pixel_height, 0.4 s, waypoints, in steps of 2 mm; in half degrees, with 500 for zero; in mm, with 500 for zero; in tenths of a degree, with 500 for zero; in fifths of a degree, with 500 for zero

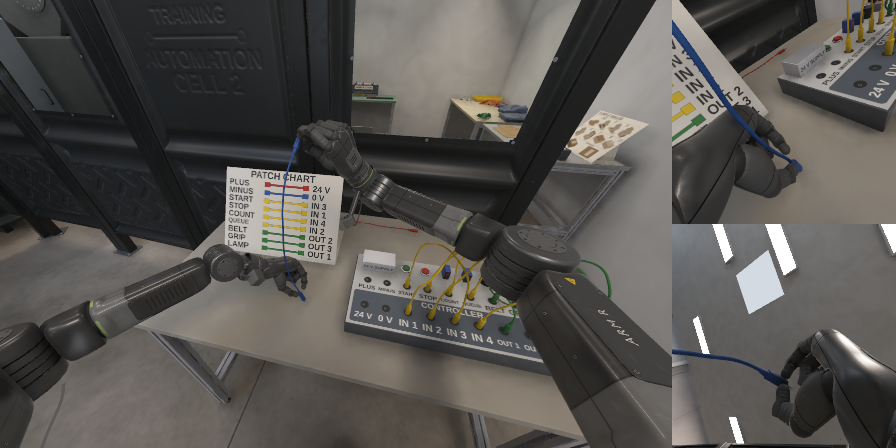R -76 131 466, -88 -32 36, 3 -78 -63, 2, tips 16 34 107, 18 56 109, 6 45 63, -10 43 56, -22 42 51. L -103 527 389, 35 93 -11, -64 15 -76, 5, tips 16 -33 123, 16 -62 124, 6 -44 73, -10 -40 65, -21 -39 59. Base. Head 0 34. Camera 1386, 0 61 80, 100 0 0

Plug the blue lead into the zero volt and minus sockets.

R298134628500500500498t502517489i504484489m500500500r500500501l501499501 L300290428500500500503t499503501i499498501m499500500r499500500l500499500 B500500500 E500500
